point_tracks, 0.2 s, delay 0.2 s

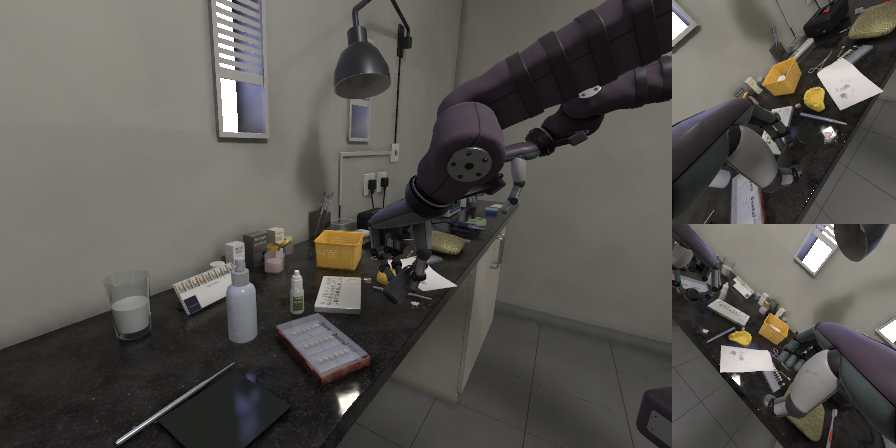R 344 -47 750, -25 93 26, -94 -30 17, 54, tips 15 8 140, 21 77 141, 4 77 140, -13 77 136, -27 80 120. L 110 89 555, -1 95 31, 49 27 -83, 27, tips 16 -16 139, 25 -58 142, 6 -58 140, -9 -36 58, -23 -35 52. Camera 1055, 2 -97 -23
0: (508.5, 149.2, 0.719)
1: (504.7, 206.8, 0.743)
2: (471.2, 197.2, 0.756)
3: (0.015, 0.008, 0.140)
4: (0.021, 0.077, 0.141)
5: (0.004, 0.077, 0.140)
6: (-0.013, 0.077, 0.136)
7: (-0.027, 0.080, 0.120)
10: (406.6, 206.7, 0.518)
11: (410.7, 282.3, 0.535)
12: (392.2, 270.9, 0.574)
13: (0.016, -0.016, 0.139)
14: (0.025, -0.058, 0.142)
15: (0.006, -0.058, 0.140)
16: (-0.009, -0.036, 0.058)
17: (-0.023, -0.035, 0.052)

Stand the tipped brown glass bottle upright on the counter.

0: (508.4, 149.2, 0.719)
1: (504.8, 206.9, 0.743)
2: (471.2, 197.3, 0.756)
3: (0.015, 0.007, 0.140)
4: (0.021, 0.077, 0.140)
10: (361.6, 221.7, 0.484)
11: (396.4, 277.3, 0.538)
12: (382.4, 270.5, 0.562)
13: (0.018, -0.037, 0.135)
14: (0.022, -0.047, 0.137)
15: (0.006, -0.050, 0.137)
